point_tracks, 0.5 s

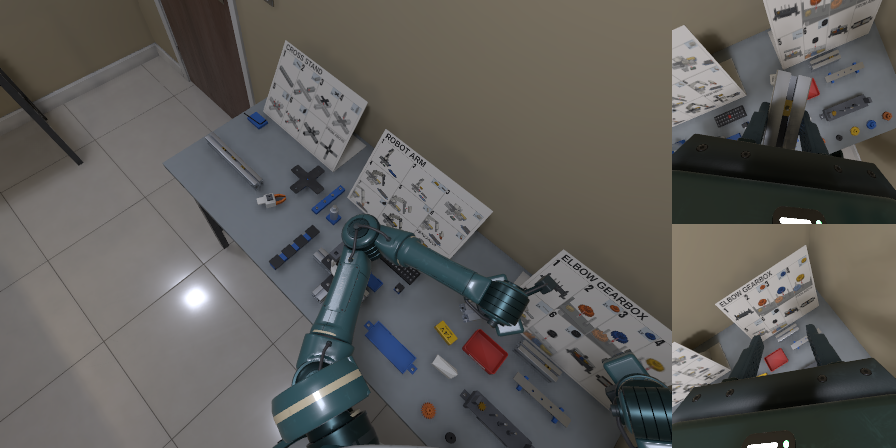R 535 275 649, 56 12 82, 40 83 -39, 60. L 358 180 790, 37 23 90, 18 93 -31, 40. Base. Camera 1158, 5 -45 -89
0: (641.9, 394.0, 0.551)
1: (617.4, 354.2, 0.665)
2: (649.8, 398.8, 0.633)
10: (500.9, 303.6, 0.682)
11: (503.2, 319.1, 0.781)
12: (494.5, 291.7, 0.799)
base: (0.000, 0.000, 0.000)

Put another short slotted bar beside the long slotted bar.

0: (642.0, 393.9, 0.551)
1: (617.4, 354.2, 0.665)
2: (649.9, 398.7, 0.633)
10: (500.1, 298.2, 0.671)
11: (502.1, 309.5, 0.772)
12: (494.4, 288.5, 0.786)
